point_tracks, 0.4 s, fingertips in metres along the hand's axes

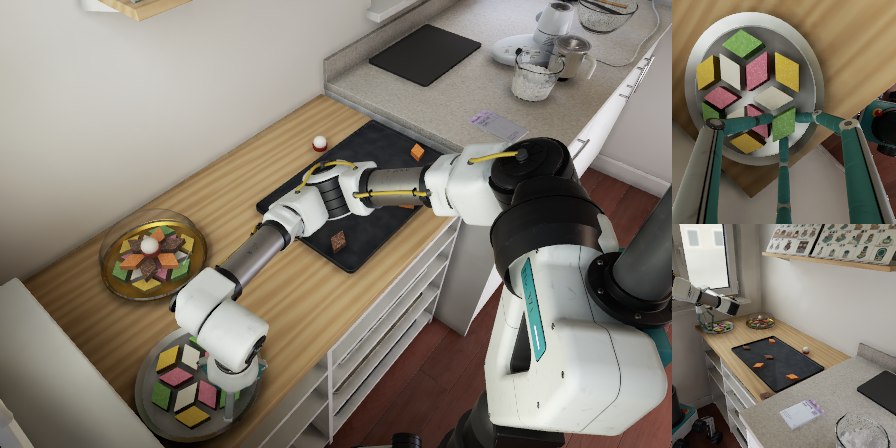R -202 325 902, -20 57 80, 86 49 -13, 36, tips 0 -25 200, 21 12 199, -21 12 199. Base. Camera 915, 0 -67 -74
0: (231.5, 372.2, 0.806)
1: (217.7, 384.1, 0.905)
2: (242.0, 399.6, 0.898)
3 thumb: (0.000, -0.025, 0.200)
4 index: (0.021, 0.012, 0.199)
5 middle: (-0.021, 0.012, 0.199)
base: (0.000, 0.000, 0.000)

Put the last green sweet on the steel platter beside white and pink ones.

0: (232.6, 372.3, 0.808)
1: (221.9, 386.3, 0.906)
2: (239.6, 397.6, 0.901)
3 thumb: (0.000, -0.016, 0.198)
4 index: (0.015, 0.005, 0.197)
5 middle: (-0.015, 0.006, 0.197)
